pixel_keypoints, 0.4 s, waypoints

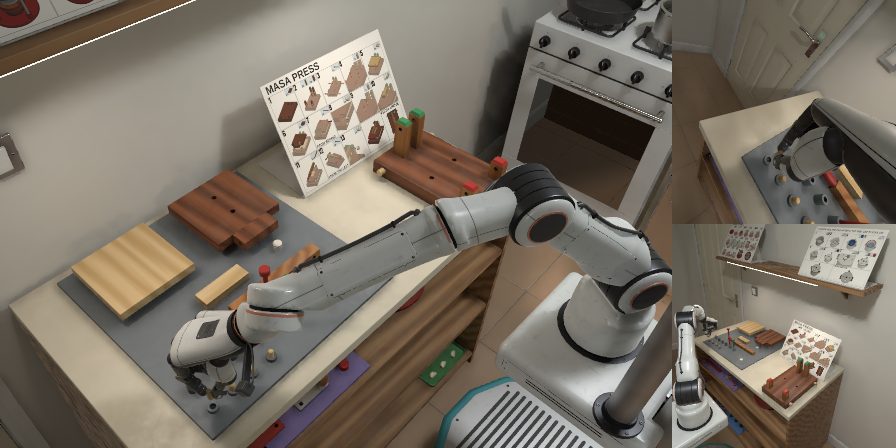R -228 298 1103, -1 71 71, -97 -17 15, 0, tips 21 54 176, 23 81 177, 10 64 90, -14 60 80, -31 60 72. Base. Camera 1070, 1 -71 -71

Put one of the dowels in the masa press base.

R433603488449669485438666487t502519493i503481493m500499500r500500500l501500500 B500500500
